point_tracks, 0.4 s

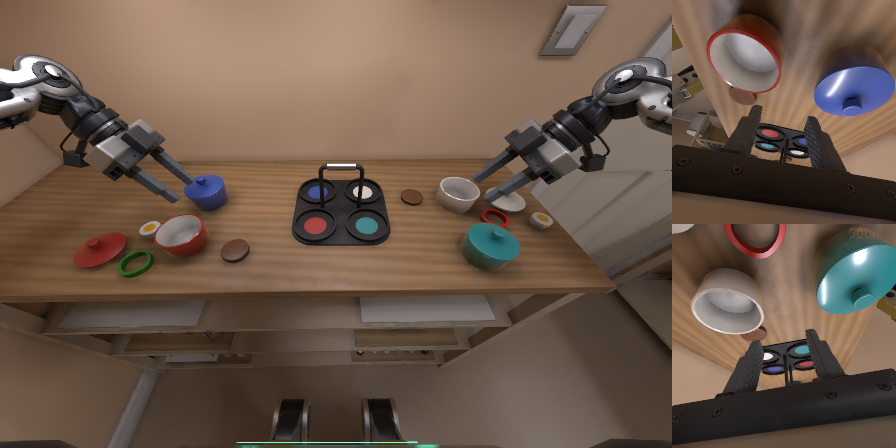R 305 -77 455, -52 54 67, -2 77 -64, 50. L -319 -75 456, 51 61 60, 2 -71 70, 50. Base. Head 0 48. Camera 1277, 0 -67 -74
0: (554.0, 138.6, 0.376)
1: (478.4, 174.1, 0.478)
2: (492.2, 196.9, 0.433)
10: (113.1, 136.4, 0.384)
11: (186.9, 176.4, 0.481)
12: (169.2, 197.0, 0.432)
base: (0.000, 0.000, 0.000)
head: (-0.002, 0.840)

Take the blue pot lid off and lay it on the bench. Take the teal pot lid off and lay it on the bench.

0: (555.6, 156.1, 0.321)
1: (491.6, 201.7, 0.432)
2: (513.0, 228.0, 0.388)
10: (155.6, 116.1, 0.414)
11: (195.8, 162.3, 0.526)
12: (187.7, 179.2, 0.481)
head: (-0.003, 0.839)
